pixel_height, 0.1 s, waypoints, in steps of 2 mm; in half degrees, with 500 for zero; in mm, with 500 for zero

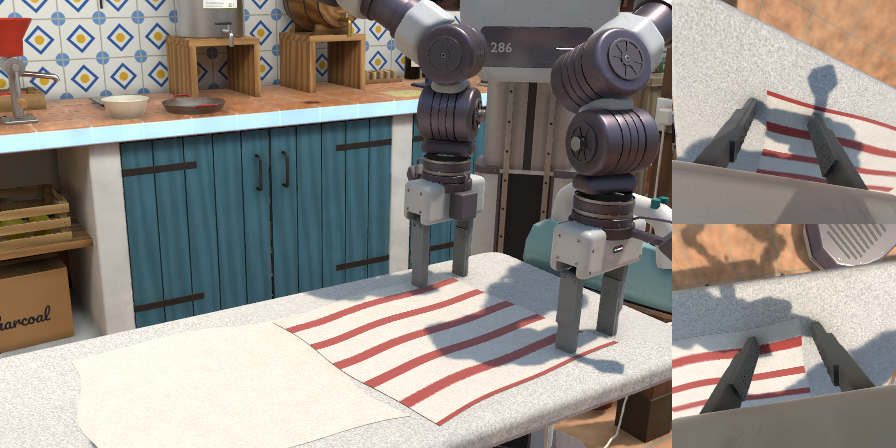R 144 383 969, -1 100 -2, 79 2 61, 68. L 288 383 781, -2 100 -1, -79 -2 -61, 67. Camera 1269, 0 30 95, 100 0 0

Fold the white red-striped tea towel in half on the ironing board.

R439278441500501500489 L586338442499501498490
